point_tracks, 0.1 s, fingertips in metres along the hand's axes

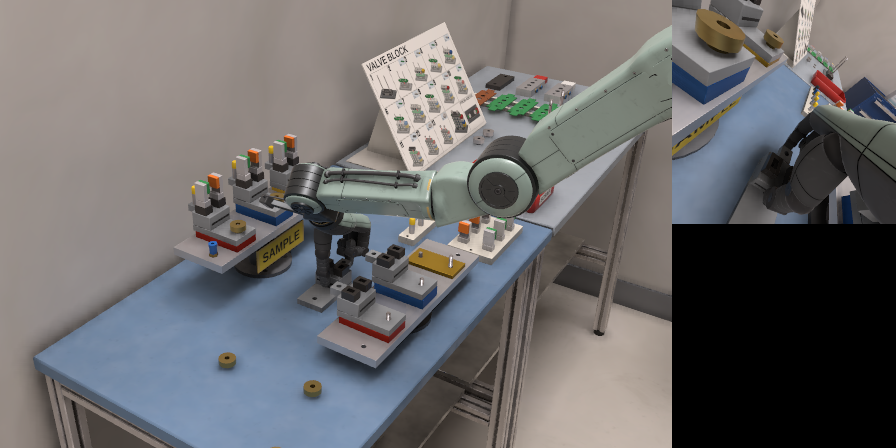R 4 83 1587, 0 87 50, 55 -42 73, 41, tips 20 13 149, 20 95 150, 8 53 80, -13 49 72. Base. Camera 1763, 0 -87 -50
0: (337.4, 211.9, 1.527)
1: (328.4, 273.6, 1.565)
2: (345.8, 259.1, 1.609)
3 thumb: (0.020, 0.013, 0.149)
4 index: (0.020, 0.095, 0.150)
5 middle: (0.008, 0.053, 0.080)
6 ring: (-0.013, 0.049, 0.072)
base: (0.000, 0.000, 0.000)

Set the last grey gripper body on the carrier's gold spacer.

0: (337.4, 211.8, 1.527)
1: (330.5, 271.7, 1.570)
2: (343.7, 260.7, 1.604)
3 thumb: (0.022, 0.042, 0.145)
4 index: (0.023, 0.069, 0.145)
5 middle: (0.008, 0.053, 0.077)
6 ring: (-0.013, 0.050, 0.069)
